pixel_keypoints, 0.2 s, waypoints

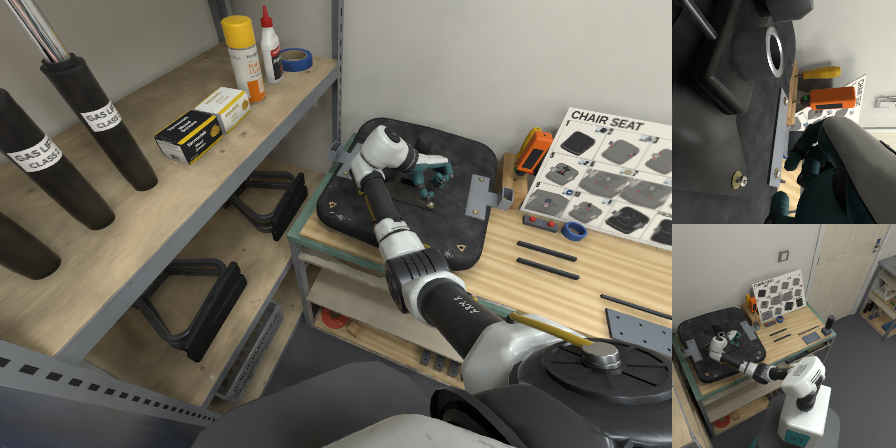R 268 -78 746, 50 80 33, 72 -59 36, 12, tips 17 28 106, 18 66 107, 6 43 74, -10 40 66, -21 39 60. Base. Head -20 50. Camera 677, 0 -63 -78

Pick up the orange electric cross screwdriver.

R588378451602445469606438468t500500500i500500499m500500500r500500500l500500500 B500500500
